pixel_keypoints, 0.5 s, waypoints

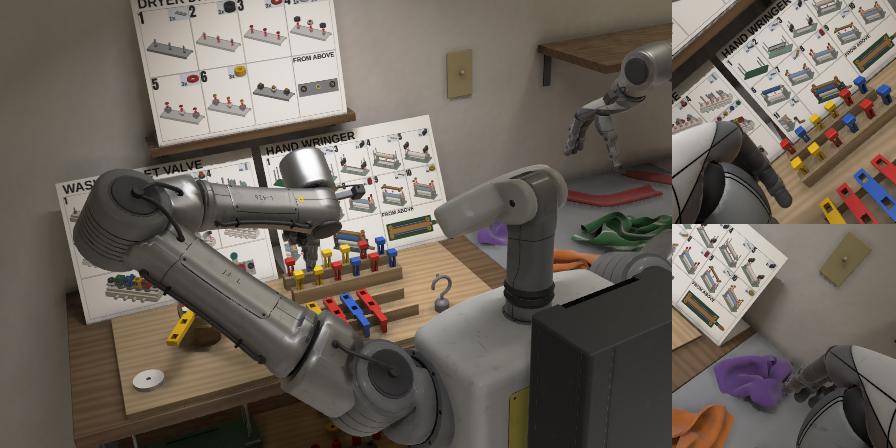R 528 -139 1563, 8 90 42, -46 -34 82, 104, tips 9 -10 133, 25 112 135, 7 113 135, -11 113 131. L -49 60 1395, 5 90 43, 26 41 -88, 8, tips 16 -34 134, 17 -68 135, 7 -47 80, -11 -43 71. Base. Camera 826, -8 -90 -42

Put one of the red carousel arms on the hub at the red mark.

R757314500775411500732387500t500500500 L498477514500569513505558512t500500500i500500500m500500500r500500499 B500500500
